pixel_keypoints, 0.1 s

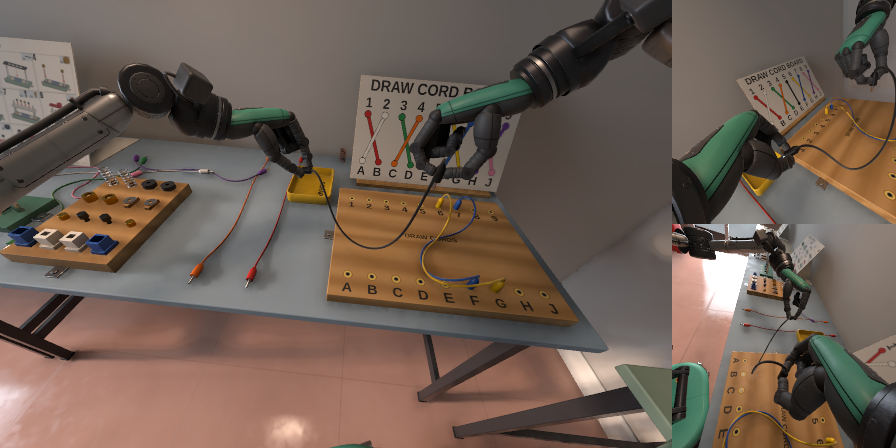R 145 -67 326, -22 87 45, -87 -38 31, 2, tips 17 34 107, 18 56 109, 7 45 62, -10 43 56, -22 41 51. L -60 -105 407, 49 65 58, -58 74 -33, 1, tips 15 -35 124, 16 -57 126, 7 -45 63, -10 -43 56, -22 -42 50. Base. Camera 1162, 6 -72 -69

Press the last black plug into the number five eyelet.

R657350540615477541604469541t500507496i503488492m500499501r500499500l500500500 L430296458482394436489385427t502487496i502511496m500500500r500500500l500500500 B500500500
